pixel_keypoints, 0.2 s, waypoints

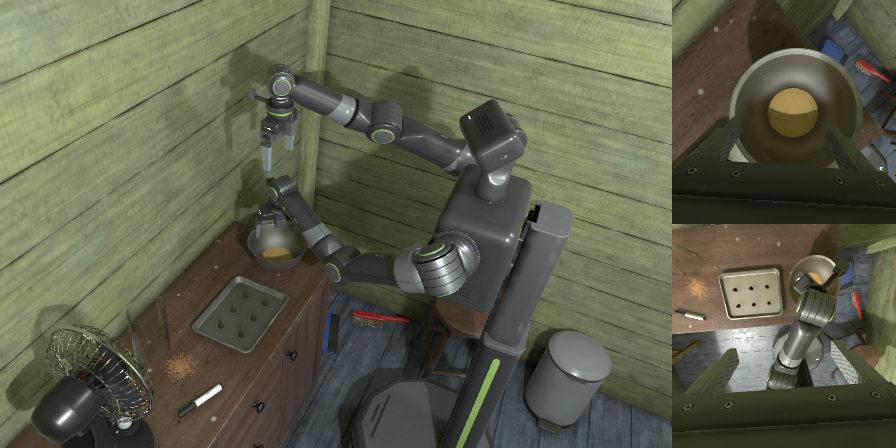R -152 -181 1449, -9 78 62, 41 -54 73, 110. L -199 23 1764, -20 60 77, 94 -11 33, 99. Camera 1287, 9 -78 -62

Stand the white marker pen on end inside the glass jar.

R443335500430413500453380500 L435480478440517473417517481
